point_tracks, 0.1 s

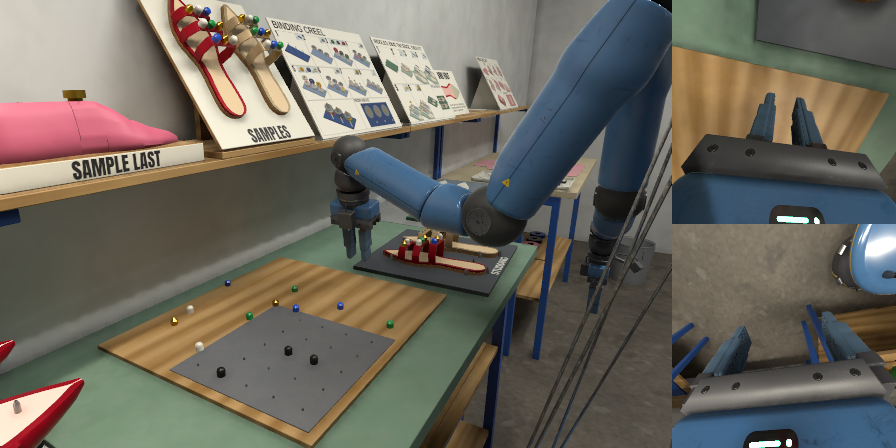R 747 225 1342, 0 96 28, -53 24 -81, 94. L 50 62 1013, 10 90 43, 87 13 -48, 25. Base. Camera 1243, 0 -96 -28
0: (599.2, 262.0, 1.308)
1: (594.2, 293.6, 1.388)
2: (591.1, 308.4, 1.295)
10: (353.1, 201.0, 0.961)
11: (366.9, 253.0, 1.002)
12: (348.7, 249.7, 1.024)
base: (0.000, 0.000, 0.000)

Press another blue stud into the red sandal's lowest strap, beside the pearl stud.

0: (599.2, 262.0, 1.308)
1: (594.3, 293.5, 1.388)
2: (591.1, 308.4, 1.295)
10: (337.9, 208.4, 0.931)
11: (351.4, 263.2, 0.967)
12: (332.9, 259.6, 0.988)
